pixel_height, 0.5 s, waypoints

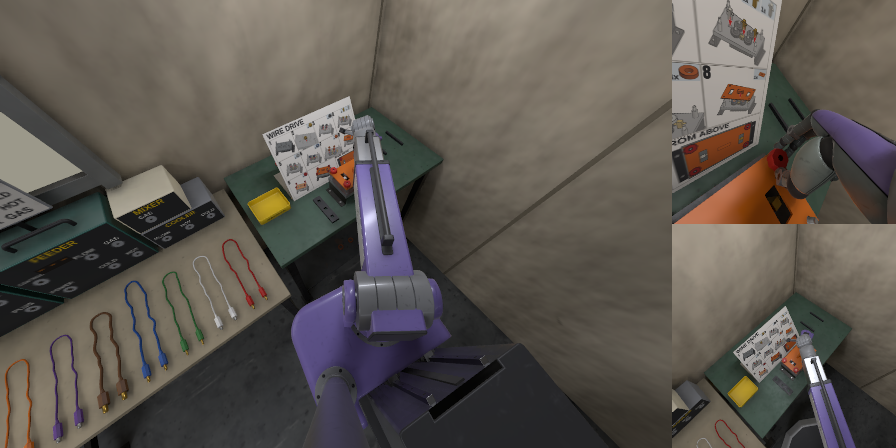R 133 701 780, 0 100 0, 47 0 88, 18, tips 7 31 121, 25 65 123, 7 64 123, -8 29 64, -17 31 56. Base. Camera 827, 0 86 50, 100 0 0

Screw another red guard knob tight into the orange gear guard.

R365151126500503500483t519523490i496484495m499490496r500500499l500500501 B500500500
